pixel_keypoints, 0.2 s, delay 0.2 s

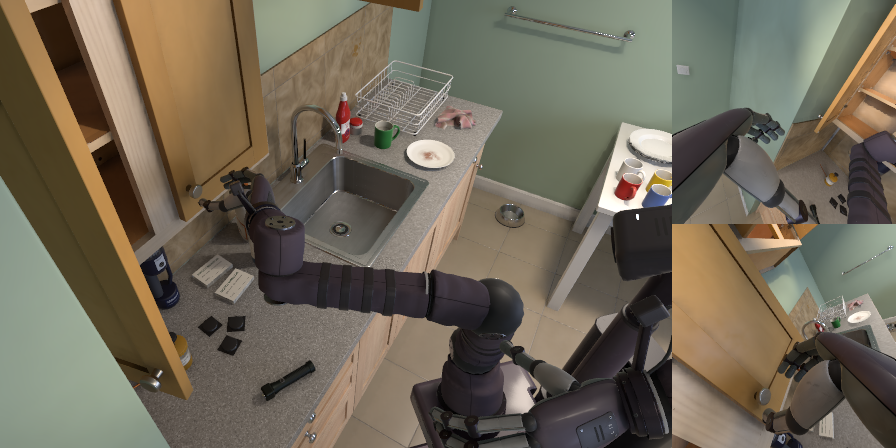R -231 -62 905, -85 -6 53, 45 -62 64, 54, tips 15 7 139, 21 76 140, 4 77 140, -12 78 136, -28 81 121. L 168 187 556, -56 -1 83, 73 -47 49, 114, tips 15 24 137, 21 -109 141, 4 -109 141, -13 -110 136, -28 -111 118. Camera 2095, 1 -71 -70

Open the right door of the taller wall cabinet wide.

R424452509367465512387437504t500510500i500495500m500497500r500496500l500496500 L738786500
